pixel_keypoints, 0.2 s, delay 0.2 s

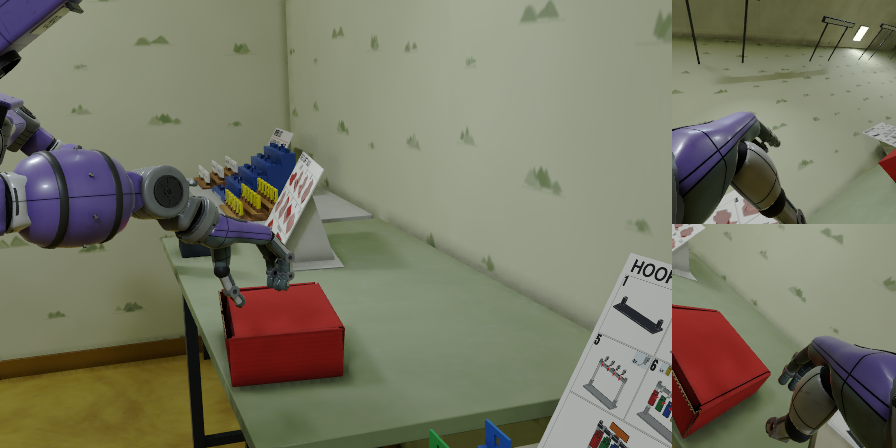R -115 93 1149, 23 91 35, 77 -39 51, 43, tips 15 18 124, 21 76 125, 4 76 125, -13 77 122. L -344 -44 1823, 83 49 -28, -37 85 37, 72, tips 15 12 123, 15 -105 124, 6 -43 74, -10 -40 66. Base. Camera 1305, -3 -98 -21

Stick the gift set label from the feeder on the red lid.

R397481500402609500437580500t500500501i500500500m500500500r500500500 L310433500343495500355444500t500500500i500500500m500500500r500500501 B492552519
